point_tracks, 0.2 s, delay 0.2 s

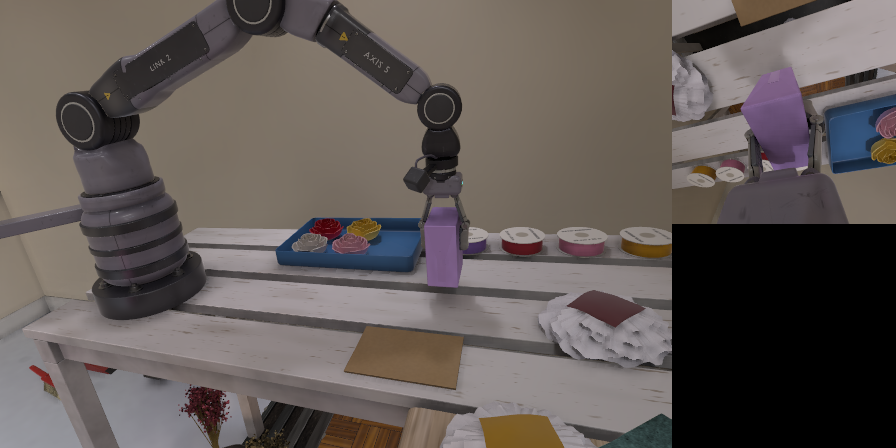R 167 23 634, 12 93 34, -93 -2 38, 44. Camera 362, -13 -93 -34
0: (440.8, 161.6, 0.592)
1: (465.1, 238.7, 0.622)
2: (422.6, 237.4, 0.646)

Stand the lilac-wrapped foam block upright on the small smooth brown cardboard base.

0: (422.7, 161.7, 0.538)
1: (447.0, 245.9, 0.569)
2: (407.7, 244.5, 0.590)
